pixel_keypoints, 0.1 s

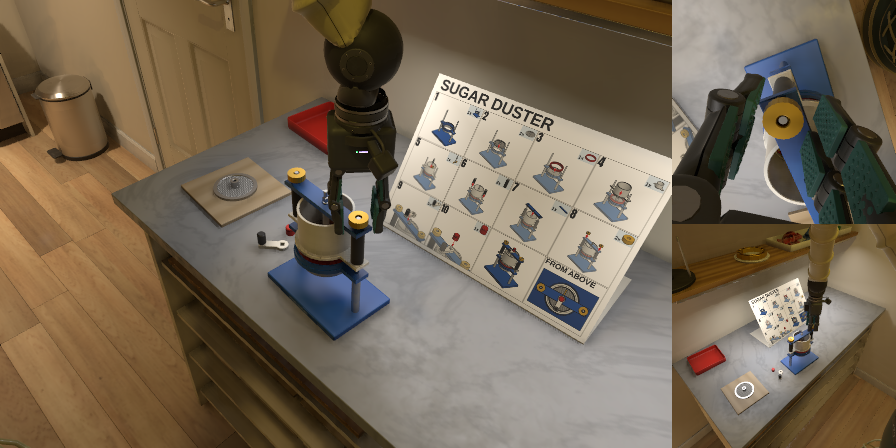R 30 -16 730, 0 76 65, -100 3 -3, 40. Base. Camera 680, 0 -76 -65

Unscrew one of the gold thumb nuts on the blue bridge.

R523371501541492486501474515 B500500500
